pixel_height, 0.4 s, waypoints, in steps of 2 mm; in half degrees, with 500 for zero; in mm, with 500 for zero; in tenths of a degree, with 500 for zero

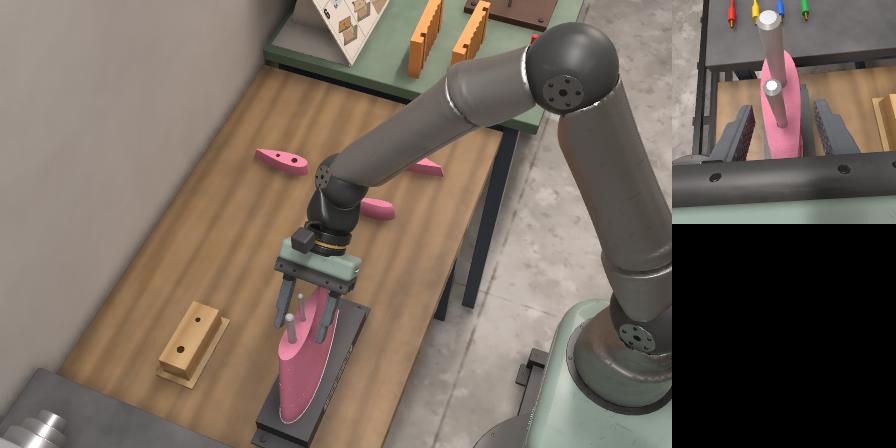R -67 1018 549, -28 71 -65, -92 0 39, 54. Base. Camera 1985, -1 81 58, 100 2 0

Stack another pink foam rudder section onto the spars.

R300323485500500500499
